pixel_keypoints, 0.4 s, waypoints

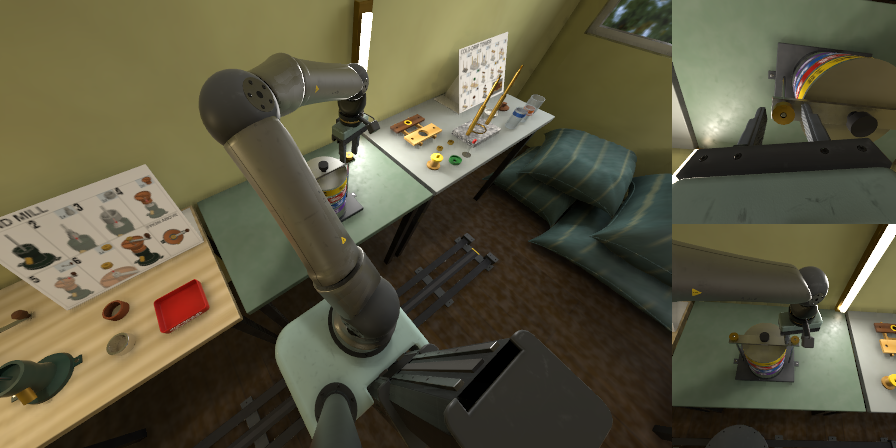R 42 -230 741, 0 54 84, -70 61 -38, 46. Camera 731, 0 -54 -84

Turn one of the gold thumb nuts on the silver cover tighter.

R516325428522371446503391430
